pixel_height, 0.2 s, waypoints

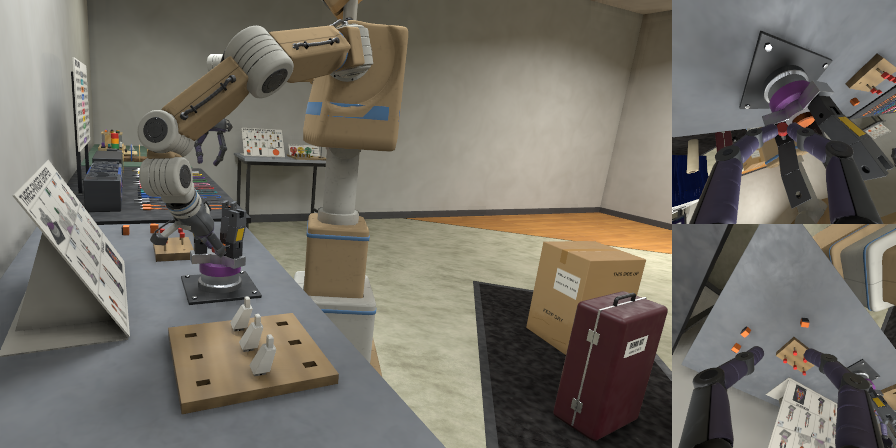R -398 179 1441, -10 97 -21, 90 -1 -44, 47, tips 0 -32 146, 0 32 147. L -239 296 911, 16 72 67, -76 -34 55, 9, tips 0 11 146, 0 -14 147. Base. Camera 422, 2 24 97, 100 -8 0

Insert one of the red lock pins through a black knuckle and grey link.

R207159243500500500501t500500500i500500500 L213245126500500500491t500494498i500509497 B500500500
